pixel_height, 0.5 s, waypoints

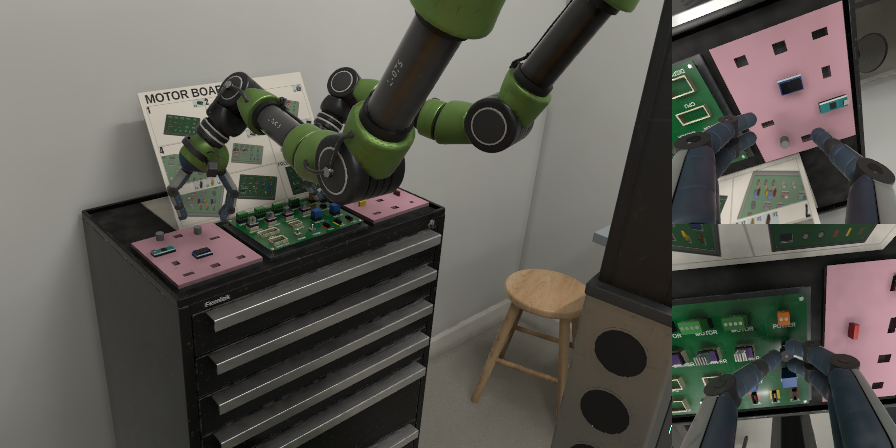R -13 539 1303, 2 100 1, 77 -2 64, 4, tips 0 -11 145, 12 10 146, -12 10 146. L -239 507 1117, -7 100 -1, -96 -7 -28, 59, tips 0 39 145, 12 -38 147, -12 -38 147. Base. Camera 593, 1 43 91, 100 -3 0

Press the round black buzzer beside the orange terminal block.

R321193054500500500496t500510496i500492496m500493497 L161218087497454504501t500499501i500500500 B500500500
